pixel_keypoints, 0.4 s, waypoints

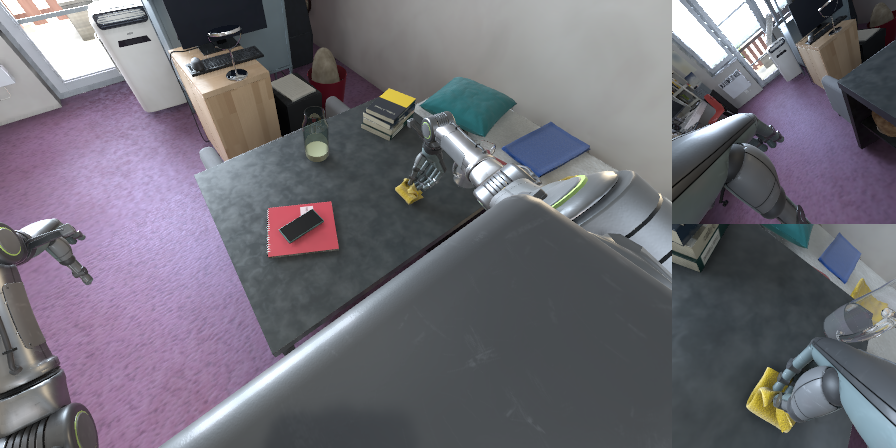R 281 -155 1048, -42 70 57, 74 -10 67, 0, tips 18 48 148, 27 66 150, 5 65 149, -15 59 145, -33 62 130. L -608 79 684, 0 57 82, 58 67 -46, 114, tips 18 13 147, 25 -124 148, 5 -124 149, -15 -125 145, -33 -123 122. Camera 1592, 0 -56 -83

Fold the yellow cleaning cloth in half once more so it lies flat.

R593399510t503532486i496482492m500492496l500500500 L203506500251579500241519500
